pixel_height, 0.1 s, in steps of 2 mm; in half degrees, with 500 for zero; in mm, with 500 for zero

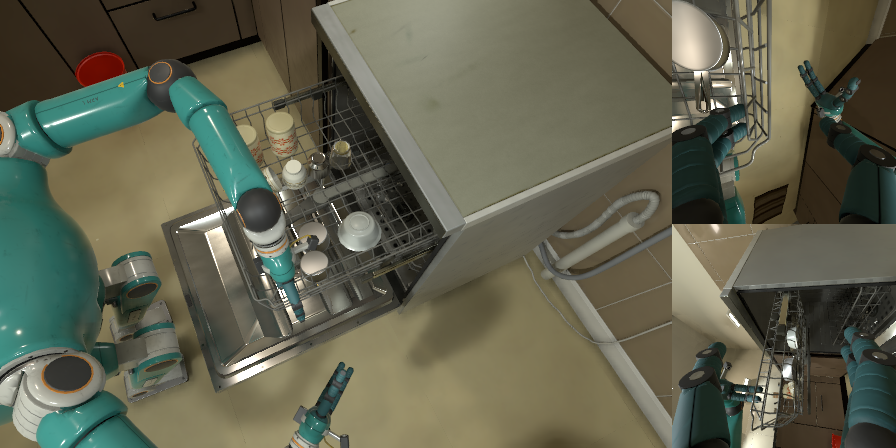R 34 970 69, 50 -17 85, 8 99 15, 126, tips 0 -75 146, 12 74 147, -12 74 147. L -71 850 206, 19 89 -41, 37 -45 -81, 79, tips 0 49 145, 12 -48 147, -12 -48 147. Camera 1540, 2 92 40, 100 -2 0

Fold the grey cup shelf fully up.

Ri500500500 L291297345500500500499t500500500i500502499m500502499
